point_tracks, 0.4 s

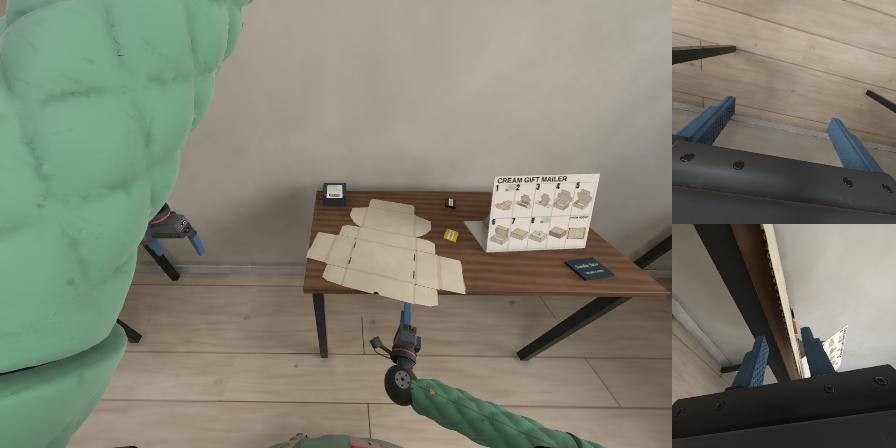R 229 285 733, 28 -64 72, 0 -75 -66, 40. L -457 78 656, 0 75 66, -100 0 0, 110. Base. Head 0 41. Camera 698, 0 -75 -66
0: (402.5, 348.2, 0.647)
1: (403.0, 314.5, 0.753)
2: (406.8, 305.5, 0.713)
10: (157.6, 218.5, 0.576)
11: (156.9, 249.7, 0.656)
12: (201.3, 249.7, 0.656)
base: (0.000, 0.000, 0.000)
head: (0.000, 0.721)

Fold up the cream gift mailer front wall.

0: (402.6, 344.4, 0.653)
1: (403.3, 311.1, 0.757)
2: (406.7, 302.9, 0.721)
10: (157.5, 218.5, 0.576)
11: (156.8, 249.7, 0.656)
12: (201.2, 249.7, 0.656)
